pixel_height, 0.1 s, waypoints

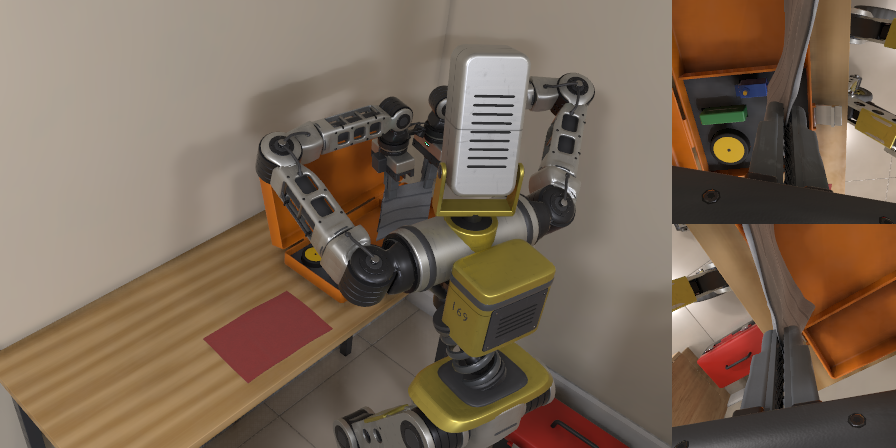R 273 996 1461, -7 100 -3, -46 0 89, 3. L 185 996 1413, 6 100 3, 46 0 -89, 4. Base. Camera 1208, 4 61 79, 100 -6 0

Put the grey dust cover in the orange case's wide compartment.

R435183208500486499497 L401196207500495500500 B501500500
